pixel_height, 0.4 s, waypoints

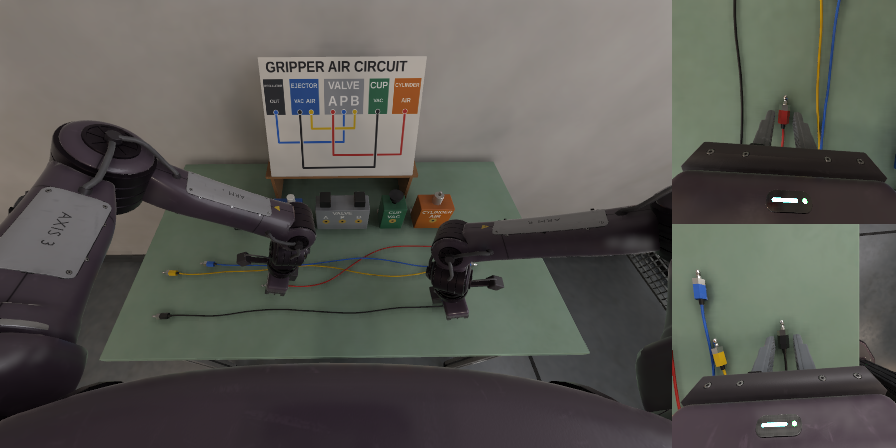R 299 685 213, 34 94 1, 3 0 -100, 26. L -174 686 269, -35 94 1, 1 0 100, 26. Base. Head 0 56. Camera 710, 0 83 56, 100 0 0

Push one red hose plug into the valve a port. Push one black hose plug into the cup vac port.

R450304018500501500500 L271284016500500500510 B499499500
